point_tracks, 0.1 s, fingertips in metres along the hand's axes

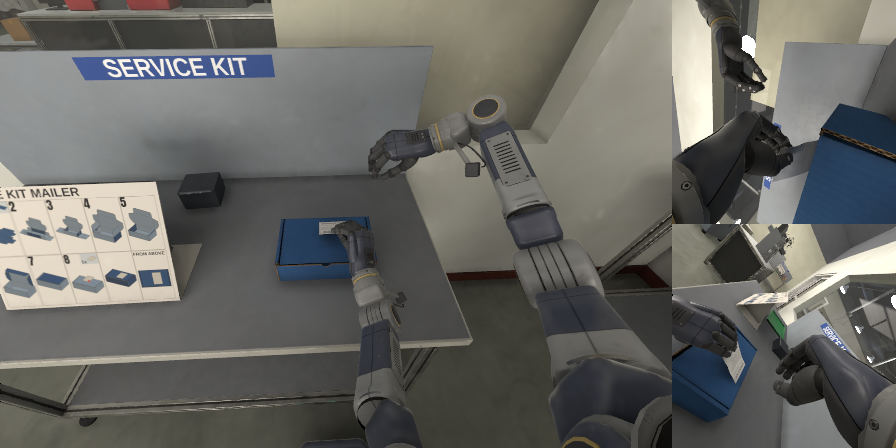R 107 -118 640, -39 42 82, -92 -16 -35, 8, tips 15 35 124, 21 58 125, 4 58 125, -12 59 121, -28 61 109. L 18 24 684, -58 -32 75, -34 93 13, 0, tips 15 -41 124, 21 -54 125, 4 -52 125, -12 -49 121, -27 -51 109. Base. Camera 1475, 0 -71 -71
0: (410.6, 139.6, 0.541)
1: (384.7, 174.9, 0.645)
2: (374.5, 172.3, 0.635)
3 thumb: (0.015, 0.035, 0.124)
4 index: (0.021, 0.058, 0.125)
5 middle: (0.004, 0.058, 0.125)
6 ring: (-0.012, 0.059, 0.121)
7 little: (-0.028, 0.061, 0.109)
10: (374.6, 251.0, 0.594)
11: (340.8, 236.0, 0.685)
12: (343.5, 228.8, 0.682)
13 thumb: (0.015, -0.041, 0.124)
14 index: (0.021, -0.054, 0.125)
15 middle: (0.004, -0.052, 0.125)
16 ring: (-0.012, -0.049, 0.121)
17 little: (-0.027, -0.051, 0.109)
base: (0.000, 0.000, 0.000)

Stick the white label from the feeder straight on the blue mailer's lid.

0: (410.5, 139.5, 0.541)
1: (384.6, 174.9, 0.645)
2: (374.4, 172.3, 0.635)
5 middle: (0.004, 0.058, 0.126)
6 ring: (-0.012, 0.060, 0.121)
10: (374.6, 252.4, 0.594)
11: (340.9, 237.2, 0.686)
12: (343.6, 230.0, 0.683)
13 thumb: (0.014, -0.047, 0.122)
14 index: (0.021, -0.051, 0.124)
15 middle: (0.004, -0.049, 0.124)
16 ring: (-0.012, -0.048, 0.121)
